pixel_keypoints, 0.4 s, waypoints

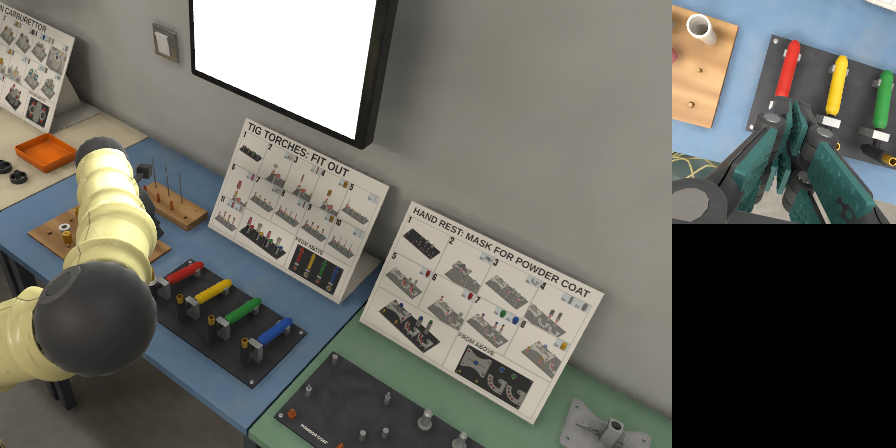R -381 24 1192, 8 57 82, 81 44 -39, 2. Base. Camera 1026, 10 -76 -64

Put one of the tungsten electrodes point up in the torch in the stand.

R292468504311517502316522504 B500500500
